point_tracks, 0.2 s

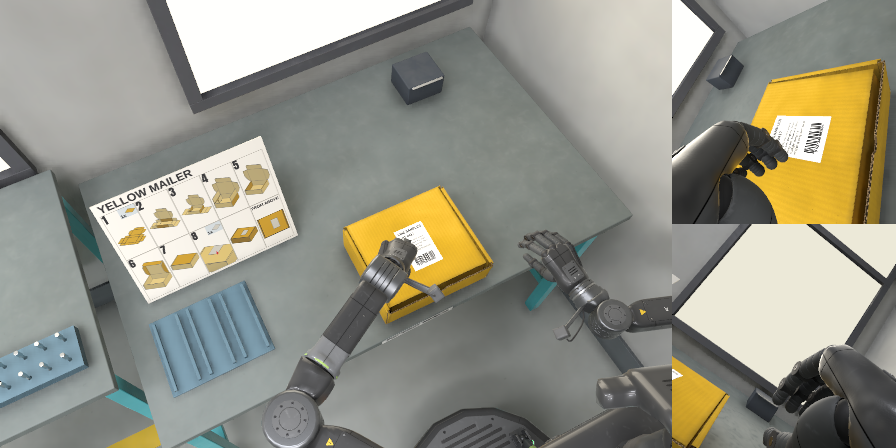R 430 61 1260, -41 -29 87, -36 -82 -44, 22, tips 15 28 125, 21 65 125, 3 66 125, -13 66 121, -27 68 109. L 148 109 1256, 3 46 89, -38 83 -41, 70, tips 15 -5 124, 21 -89 125, 4 -90 125, -12 -89 122, -28 -90 109. Base. Camera 2112, -4 -47 -88
0: (566.2, 269.1, 1.156)
1: (527.4, 257.4, 1.269)
2: (523.5, 242.5, 1.250)
3: (0.015, 0.028, 0.125)
4: (0.021, 0.065, 0.125)
5: (0.003, 0.066, 0.125)
6: (-0.013, 0.066, 0.121)
7: (-0.027, 0.068, 0.109)
10: (404.8, 249.5, 1.149)
11: (394.0, 289.1, 1.238)
12: (407.2, 254.6, 1.275)
13: (0.015, -0.005, 0.124)
14: (0.021, -0.089, 0.125)
15: (0.004, -0.090, 0.125)
16: (-0.012, -0.089, 0.122)
17: (-0.028, -0.090, 0.109)
base: (0.000, 0.000, 0.000)

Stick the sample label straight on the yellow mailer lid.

0: (566.1, 269.0, 1.156)
1: (527.5, 257.4, 1.269)
2: (523.6, 242.3, 1.251)
4: (0.021, 0.064, 0.126)
6: (-0.013, 0.066, 0.122)
10: (386.0, 265.2, 1.123)
11: (378.6, 302.3, 1.216)
12: (389.2, 264.9, 1.249)
17: (-0.028, -0.092, 0.109)
